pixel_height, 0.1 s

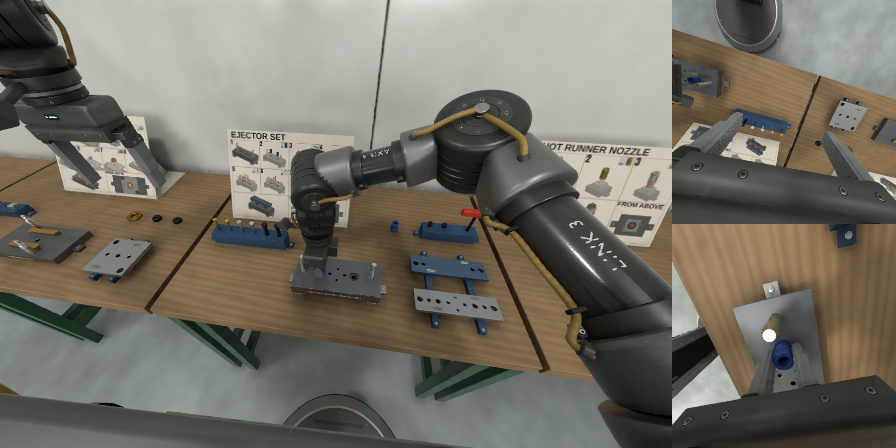R -40 501 326, 0 100 0, 14 0 99, 24. L -361 217 321, 0 100 0, -100 0 9, 110. Base. Camera 578, 0 72 70, 100 0 0

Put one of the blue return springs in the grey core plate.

R320267075500500500498 L122176362
